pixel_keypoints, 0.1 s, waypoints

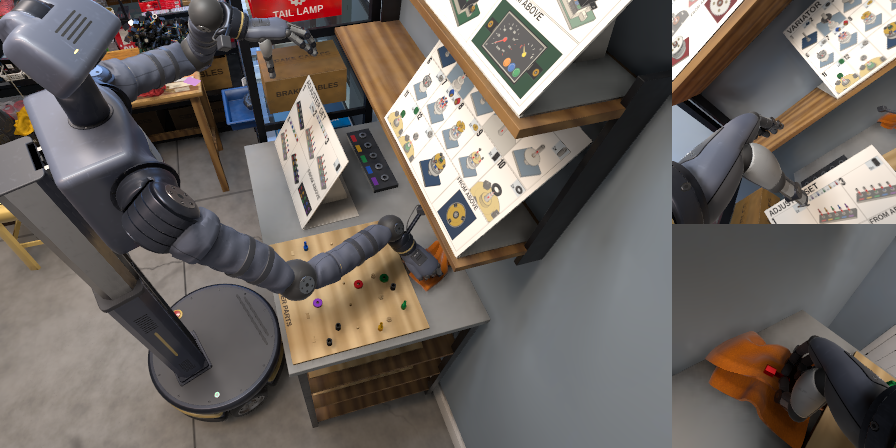R 280 133 1233, 28 35 89, 65 61 -45, 0, tips 18 37 106, 19 54 108, 7 44 65, -10 43 58, -22 41 52. L -108 -399 1016, 40 46 79, -89 41 21, 96, tips 15 12 123, 21 -106 124, 4 -106 125, -13 -107 122, -28 -104 102. Base. Camera 1082, -1 -58 -81

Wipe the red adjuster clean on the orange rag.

R594558492594569494601580491t500503499i501496498m500500501r500500500l500499501 L431197500436275500477241501 B500500501
